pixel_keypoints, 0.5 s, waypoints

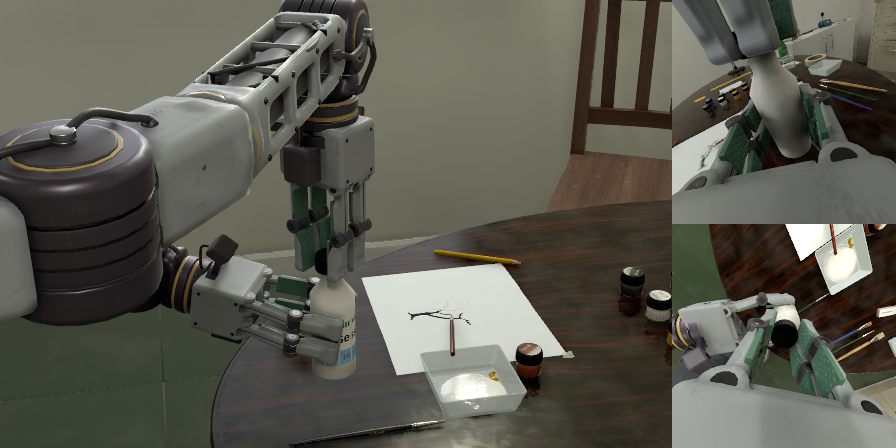R -6 29 1056, 2 90 43, 78 25 -57, 30. L -5 108 1095, 95 25 -17, -26 42 -87, 46. Camera 695, -2 -90 -44

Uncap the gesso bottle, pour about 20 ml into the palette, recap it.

R491403507480554504508569510 L391604500487668504501628496
